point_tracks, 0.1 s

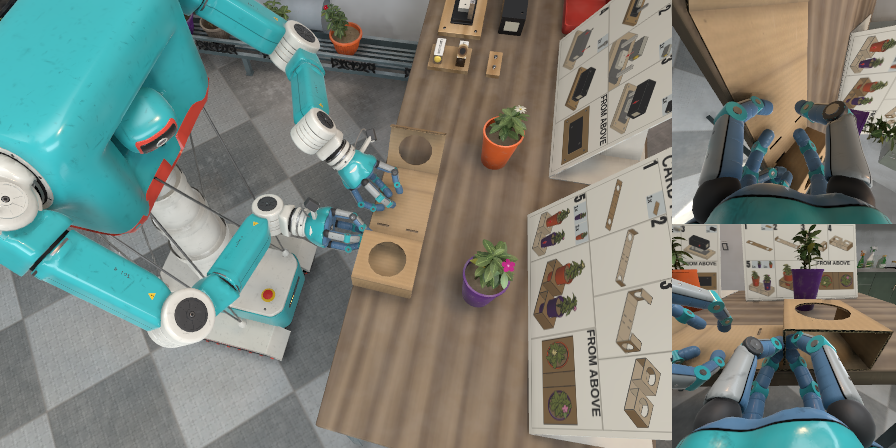R 63 24 951, 96 20 -21, -13 94 32, 0, tips 0 -6 122, 8 0 122, 0 8 123, -6 0 122. L 112 -56 990, 73 59 35, 68 -65 -34, 38, tips 0 25 123, 25 0 123, 0 -26 123, -25 0 123. Base. Camera 883, -8 -46 -88
0: (310.0, 223.0, 0.976)
1: (366.7, 230.2, 0.948)
2: (365.2, 239.4, 0.955)
3: (0.000, -0.006, 0.122)
4: (0.008, 0.000, 0.122)
5: (0.000, 0.008, 0.123)
6: (-0.006, 0.000, 0.122)
10: (347.0, 160.7, 0.948)
11: (397.8, 187.5, 0.980)
12: (378.2, 205.7, 1.000)
13: (0.000, 0.025, 0.123)
14: (0.025, 0.000, 0.123)
15: (0.000, -0.026, 0.123)
16: (-0.025, 0.000, 0.123)
base: (0.000, 0.000, 0.000)

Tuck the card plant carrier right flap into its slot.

0: (309.9, 224.0, 0.979)
1: (366.5, 231.0, 0.952)
2: (365.1, 240.1, 0.958)
3: (-0.004, 0.023, 0.097)
4: (-0.026, -0.003, 0.087)
5: (-0.007, -0.029, 0.088)
6: (0.033, -0.002, 0.074)
10: (347.2, 161.7, 0.953)
11: (399.1, 187.1, 0.984)
12: (376.9, 207.6, 1.006)
13: (0.000, 0.026, 0.123)
14: (0.034, 0.000, 0.125)
15: (0.000, -0.033, 0.125)
